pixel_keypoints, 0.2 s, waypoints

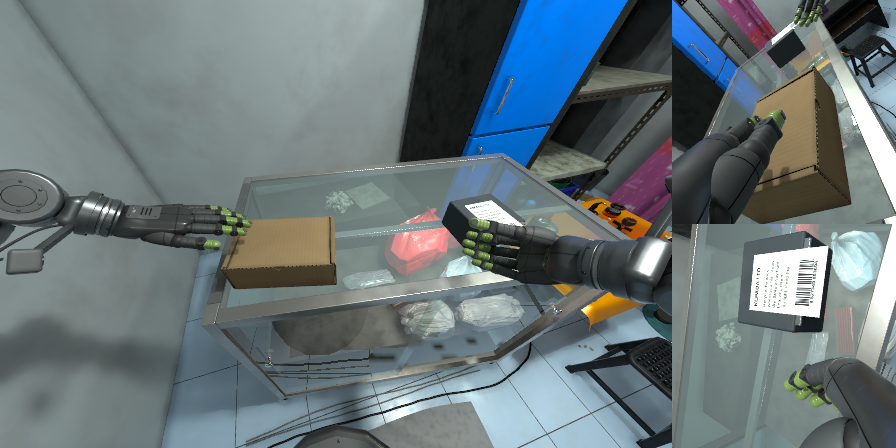R 239 14 386, -82 -27 51, 45 25 86, 96, tips 15 -13 123, 21 105 124, 4 106 126, -13 107 122, -28 104 102. L -262 63 436, 21 65 73, -90 41 -11, 30, tips 55 -104 75, 27 -144 97, 5 -153 102, -18 -145 98, -40 -123 85. Base. Head 8 32. Camera 426, -3 -72 -69

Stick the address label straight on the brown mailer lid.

R752581462664497508653538488t500500500i500499500m500501500r500500500l500500500 L316483501354553501377539500t500500500i500500500m500500500r500500500l500500500 B500500500
